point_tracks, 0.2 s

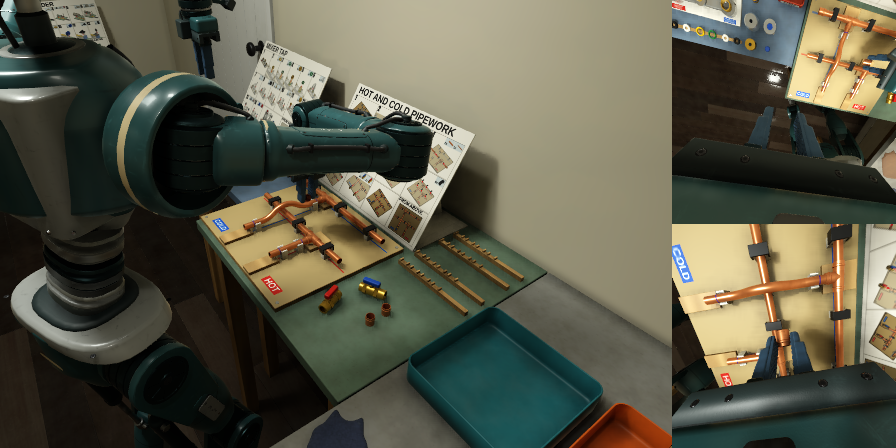R -69 -69 1080, -8 73 68, 78 -37 50, 19. L -298 -351 1049, -1 82 58, 57 48 -67, 30. Base. Camera 683, 1 -82 -58
0: (307.9, 151.4, 0.999)
1: (298.9, 196.8, 1.071)
2: (312.3, 191.2, 1.090)
10: (196.2, 13.5, 0.979)
11: (209.3, 72.9, 1.032)
12: (201.0, 67.3, 1.066)
base: (0.000, 0.000, 0.000)

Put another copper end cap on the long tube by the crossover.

0: (296.9, 146.4, 1.023)
1: (288.1, 185.5, 1.108)
2: (295.1, 182.9, 1.118)
10: (196.1, 13.4, 0.980)
11: (209.3, 72.8, 1.032)
12: (201.0, 67.3, 1.066)
